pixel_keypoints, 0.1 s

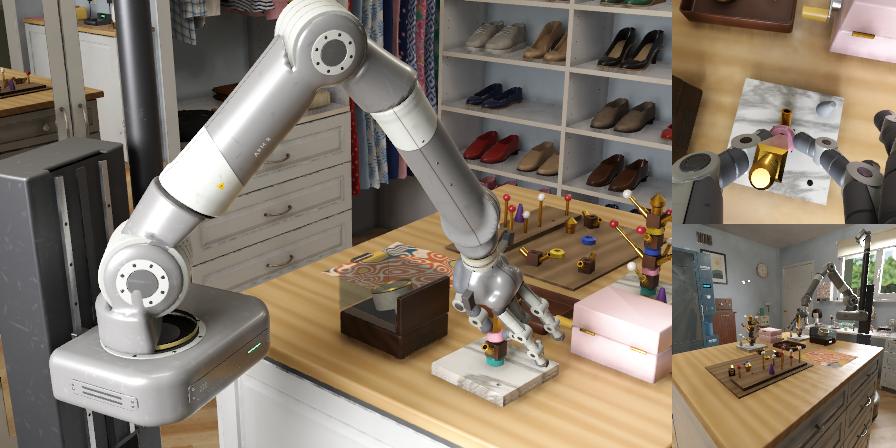R 281 181 1621, 26 70 66, 79 24 -56, 19, tips 0 -23 175, 30 100 174, 0 20 177, -30 99 174. Base. Camera 823, -2 -94 -34

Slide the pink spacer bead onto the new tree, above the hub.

R647590502652654499664661504t500501500i500499501m500494498r500499500 B500500500
